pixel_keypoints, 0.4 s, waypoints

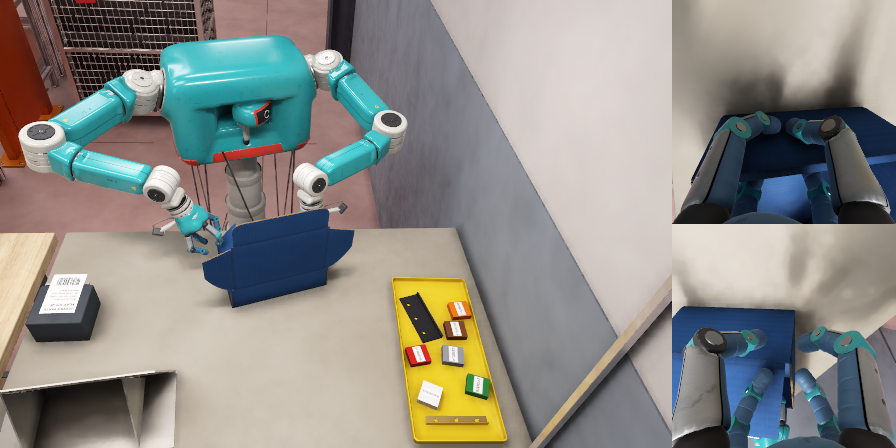R -324 48 1322, 38 65 66, 41 -75 51, 41, tips 0 -30 120, 25 0 119, 0 25 119, -24 0 118. L -63 63 1392, 0 81 58, 92 23 -32, 9, tips 0 12 121, 13 0 122, 0 -11 122, -12 0 122. Base. Camera 1061, 7 -71 -70

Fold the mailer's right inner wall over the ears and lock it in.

R352482504369548498388508509t500488503i517500504m500517504r470500506 L475485508479538509472537507t500476481i465500470m500536468r535500469 B500500500
